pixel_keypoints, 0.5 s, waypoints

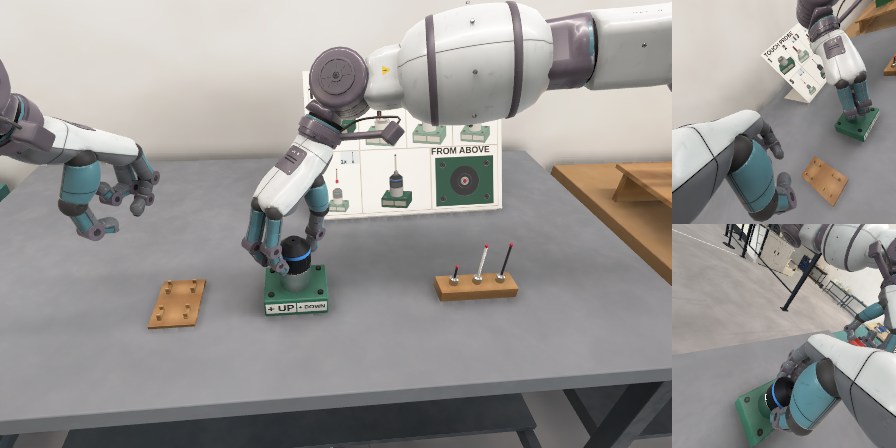R -65 41 620, -1 81 58, -75 38 -54, 43, tips 21 25 153, 34 88 155, 9 88 154. L -292 -3 563, -1 82 58, -34 54 -77, 13, tips 24 -35 133, 26 -82 136, 9 -55 93. Camera 1343, 1 -81 -58

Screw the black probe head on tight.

R452436500471519514442559484t500493500i500509500m500509500 L260375500t500501500m499500500
